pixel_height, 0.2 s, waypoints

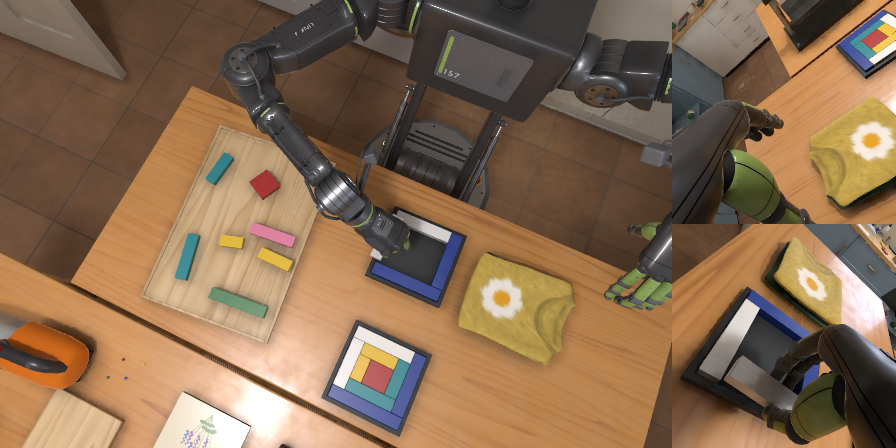R 105 954 228, 5 100 -2, 89 -5 -44, 21, tips 15 25 124, 24 62 125, 6 60 125, -11 43 56, -22 42 51. L 456 723 132, 0 100 0, 41 0 91, 96, tips 15 12 123, 21 -106 124, 4 -106 125, -13 -107 122, -28 -104 102. Base. Camera 1014, -1 96 26, 100 1 0

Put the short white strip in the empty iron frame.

R390241051500496500485t501512497i498494498m500493497r500500500l501499501 L623261291
